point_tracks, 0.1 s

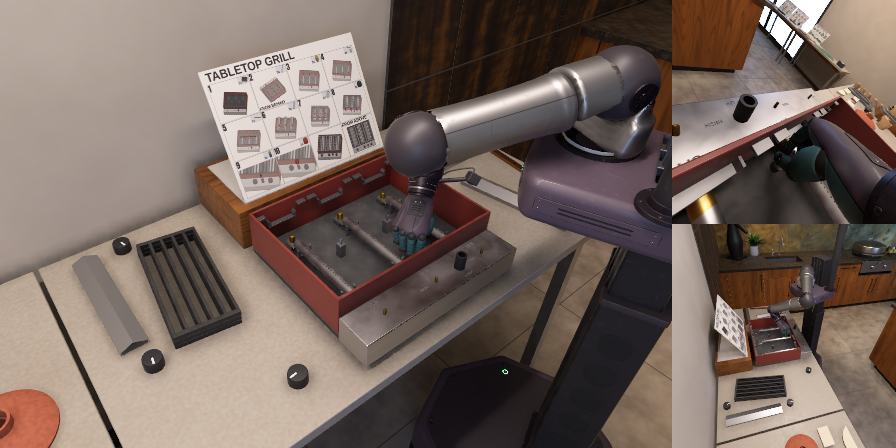R 180 75 1136, 3 84 54, -37 51 -78, 0, tips 22 51 121, 17 54 125, 6 44 68, -10 41 60, -20 40 55. Base. Camera 833, 1 -77 -64
0: (420.5, 210.5, 1.071)
1: (418.4, 254.9, 1.144)
2: (416.1, 260.0, 1.128)
3: (0.022, 0.051, 0.121)
4: (0.017, 0.054, 0.125)
5: (0.006, 0.044, 0.068)
6: (-0.010, 0.041, 0.060)
7: (-0.020, 0.040, 0.055)
base: (0.000, 0.000, 0.000)

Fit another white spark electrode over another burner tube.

0: (421.2, 209.8, 1.071)
1: (419.1, 253.6, 1.145)
2: (416.5, 259.5, 1.127)
3: (0.015, 0.032, 0.125)
4: (0.016, 0.061, 0.125)
5: (0.006, 0.044, 0.073)
6: (-0.010, 0.041, 0.063)
7: (-0.021, 0.039, 0.057)
